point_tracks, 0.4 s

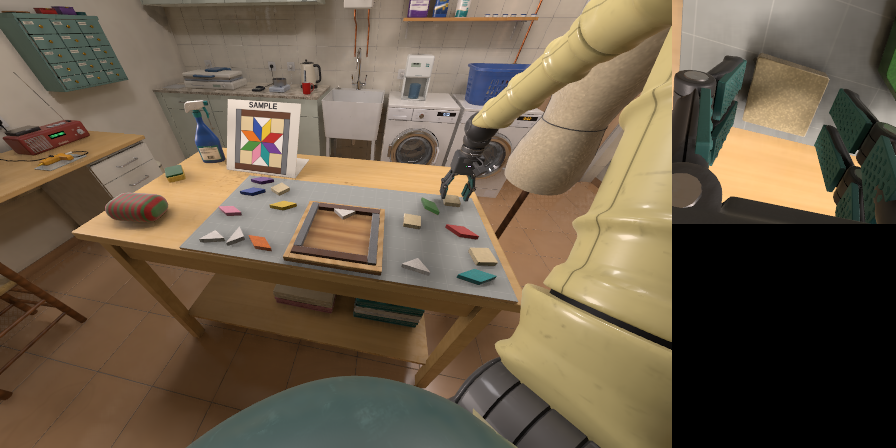R 428 -112 809, 0 75 66, -98 -13 15, 64. Base. Head -22 41. Camera 1361, 0 -75 -66
0: (466.2, 160.8, 0.730)
1: (465.8, 193.2, 0.802)
2: (441.2, 190.6, 0.815)
base: (0.000, 0.000, 0.000)
head: (-0.387, 0.720)

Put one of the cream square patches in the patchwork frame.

0: (465.1, 164.3, 0.737)
1: (464.8, 196.1, 0.809)
2: (440.4, 193.4, 0.823)
